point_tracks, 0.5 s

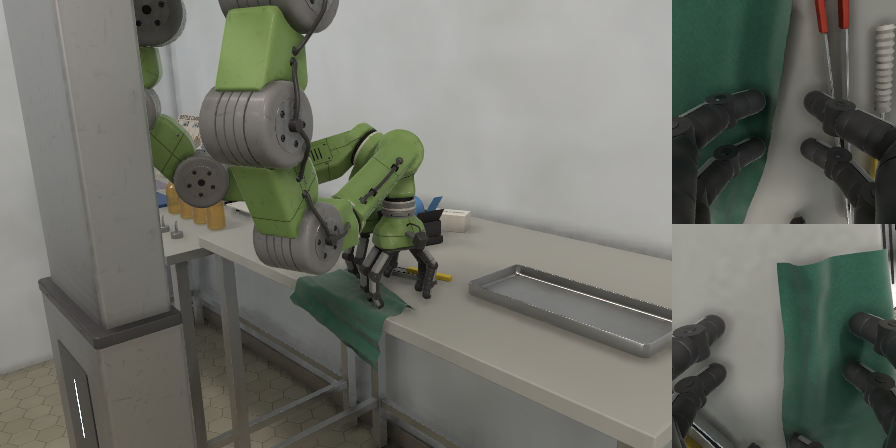R 117 126 1118, 4 96 27, -92 14 -36, 79, tips 19 -45 147, 18 50 146, -18 50 146, -18 -50 146. L 75 95 1228, 8 95 30, 79 -25 57, 24, tips 18 20 147, 18 -20 147, -18 -21 147, -18 20 147. Base. Camera 1321, -4 -96 -27
0: (397.9, 228.9, 1.085)
1: (422.1, 287.0, 1.136)
2: (374.4, 296.7, 1.100)
3: (0.019, -0.045, 0.147)
4: (0.018, 0.050, 0.146)
5: (-0.018, 0.050, 0.146)
6: (-0.018, -0.050, 0.146)
10: (368.6, 213.3, 1.192)
11: (380.3, 267.2, 1.240)
12: (364.0, 273.5, 1.215)
13: (0.018, 0.020, 0.147)
14: (0.018, -0.020, 0.147)
15: (-0.018, -0.021, 0.147)
16: (-0.018, 0.020, 0.147)
base: (0.000, 0.000, 0.000)

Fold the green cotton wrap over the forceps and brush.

0: (397.8, 231.5, 1.086)
1: (418.3, 290.3, 1.133)
2: (378.6, 298.5, 1.103)
3: (0.019, -0.046, 0.147)
4: (0.018, 0.043, 0.147)
5: (-0.018, 0.043, 0.147)
6: (-0.018, -0.042, 0.147)
10: (368.5, 213.9, 1.193)
11: (380.3, 267.6, 1.242)
12: (363.9, 274.0, 1.217)
13: (0.018, 0.020, 0.146)
15: (-0.018, -0.021, 0.148)
